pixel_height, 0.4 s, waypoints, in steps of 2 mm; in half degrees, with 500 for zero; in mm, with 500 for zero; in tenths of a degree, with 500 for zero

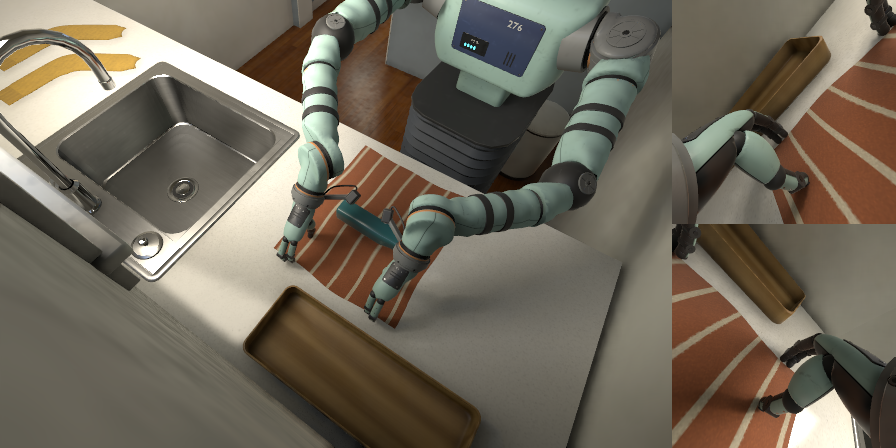R -73 684 341, 0 100 -1, -58 -1 -81, 55, tips 12 6 104, 17 73 105, 4 74 105. L 91 684 227, -1 100 -1, 58 1 81, 55, tips 13 -6 104, 18 -74 105, 3 -74 105. Base. Camera 1606, 0 87 50, 100 0 0

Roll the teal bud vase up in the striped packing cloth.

R299246459500500500493t500505500i500496500m500496500 L380298459501500499493t500496501i500505500m500504500 B500500500
